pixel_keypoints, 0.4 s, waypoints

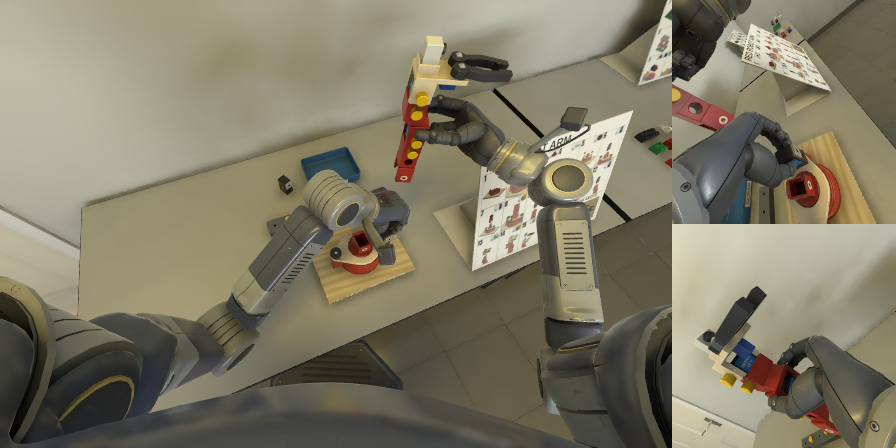R 147 -179 492, -100 -5 2, 5 -87 49, 42, tips 15 14 124, 24 72 125, 6 72 126, -10 43 56, -22 42 51. L 106 16 613, 3 45 89, -85 48 -22, 19, tips 15 -28 124, 24 -62 125, 7 -62 125, -10 -43 56, -22 -42 51. Base. Head 2 61. Camera 1439, 0 -48 -88

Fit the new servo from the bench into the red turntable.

R653349500585359507582331493t504539489i497480495m499482494r500500500l501499501 L533459528522508524533502517t502480493i498512496m499510496r500501500l501501500 B500500500
